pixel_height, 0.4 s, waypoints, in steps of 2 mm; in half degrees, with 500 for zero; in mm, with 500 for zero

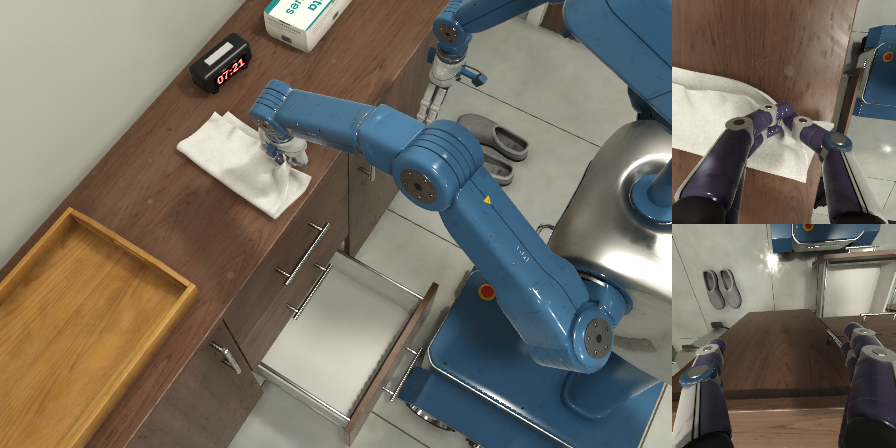R 204 1154 863, 0 100 0, -54 1 -84, 126, tips 0 -75 146, 12 74 147, -12 74 147. L -121 1104 690, -2 98 21, 86 13 -50, 0, tips 0 7 146, 12 2 146, -12 -8 147. Camera 1955, -2 90 44, 100 2 0

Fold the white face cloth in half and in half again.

R441098401i500500500m500500500 L280157431500500500500t500482490i500511494m500515494
